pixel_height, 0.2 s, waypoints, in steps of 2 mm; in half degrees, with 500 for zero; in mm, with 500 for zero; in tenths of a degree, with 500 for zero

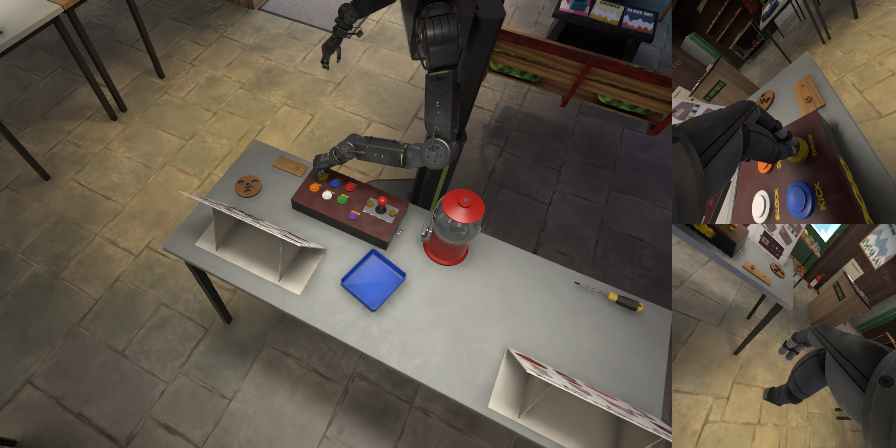R -13 1140 1519, 0 100 0, -74 0 -67, 50, tips 13 8 105, 20 70 106, 5 71 105, -8 33 56, -18 33 50. L -45 1202 988, -3 100 1, 97 4 -22, 0, tips 13 -33 105, 20 -42 106, 6 -42 106, -9 -34 56, -18 -33 50. Base. Camera 2090, 0 84 54, 100 0 0

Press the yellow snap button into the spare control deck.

R331063475500500500499t500500500i500500500m500499500r500500500l500500500 L322172442500500500501t501492497i498504498m499504497r500500498l500500499 B500500500
